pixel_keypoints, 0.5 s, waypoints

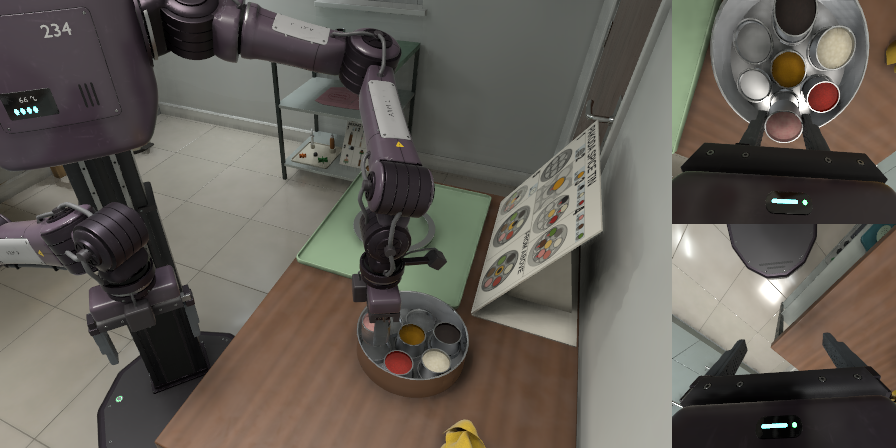R -278 179 683, 1 79 61, 91 -27 33, 110. L 72 176 775, 1 79 62, 6 61 -79, 49. Base. Camera 689, -1 -79 -61

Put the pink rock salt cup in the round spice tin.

R297590499 L543599533542689534537647525 B500500500
